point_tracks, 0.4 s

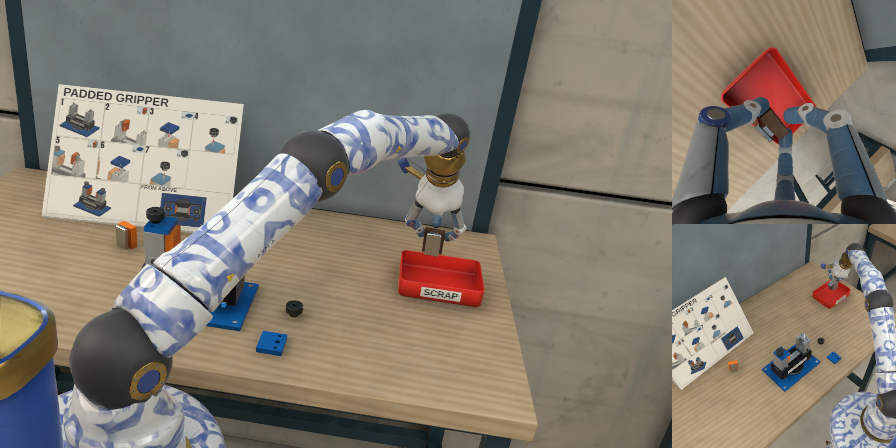R 198 7 1291, 4 63 78, 97 -22 13, 27, tips 0 -28 147, 7 4 140, -24 16 147. Camera 706, 10 -89 -45
0: (439.8, 186.1, 1.197)
1: (423.2, 229.1, 1.287)
2: (445.6, 223.8, 1.294)
3: (0.000, -0.028, 0.147)
4: (0.007, 0.004, 0.140)
5: (-0.024, 0.016, 0.147)

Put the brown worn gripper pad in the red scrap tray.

0: (453.4, 202.2, 1.220)
1: (441.9, 240.4, 1.315)
2: (458.1, 237.6, 1.316)
3: (0.001, -0.013, 0.141)
4: (0.009, 0.005, 0.141)
5: (-0.012, -0.003, 0.139)
